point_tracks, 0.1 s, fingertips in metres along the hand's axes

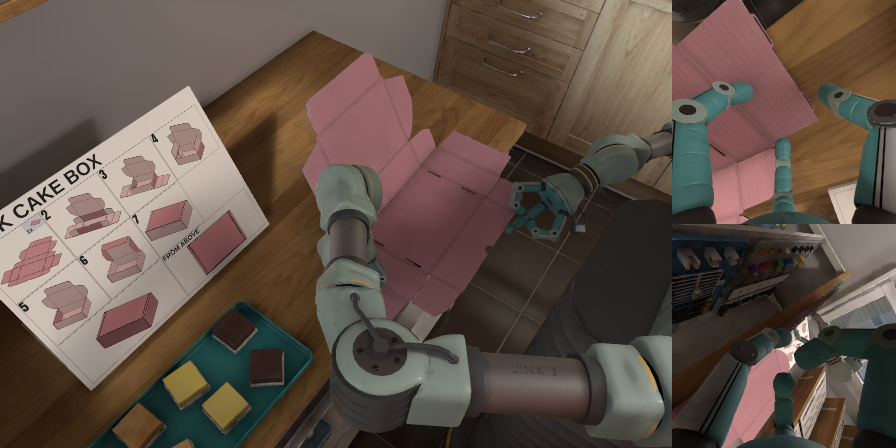R 345 7 1046, -82 56 2, -11 -13 -98, 9, tips 0 0 147, 16 9 109, -16 9 108. L 17 104 931, 0 62 78, -63 61 -48, 70, tips 0 44 147, 37 -19 147, -37 -23 147. Base. Camera 1686, 1 -62 -78
0: (561.8, 191.9, 1.044)
1: (509.3, 227.5, 1.061)
2: (512.5, 225.6, 1.032)
3 thumb: (0.000, 0.000, 0.147)
4 index: (0.016, 0.009, 0.109)
5 middle: (-0.016, 0.009, 0.108)
10: (346.1, 241.6, 0.837)
11: (328.2, 299.7, 0.909)
12: (360.3, 265.7, 0.953)
13 thumb: (0.000, 0.044, 0.147)
14 index: (0.037, -0.019, 0.147)
15 middle: (-0.037, -0.023, 0.147)
base: (0.000, 0.000, 0.000)

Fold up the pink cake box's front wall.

0: (562.1, 192.0, 1.044)
1: (509.6, 227.6, 1.061)
2: (512.8, 225.6, 1.032)
5 middle: (-0.017, 0.009, 0.108)
10: (347.5, 237.7, 0.831)
11: (329.3, 296.8, 0.903)
12: (361.9, 262.4, 0.947)
14 index: (0.037, -0.021, 0.147)
15 middle: (-0.038, -0.022, 0.147)
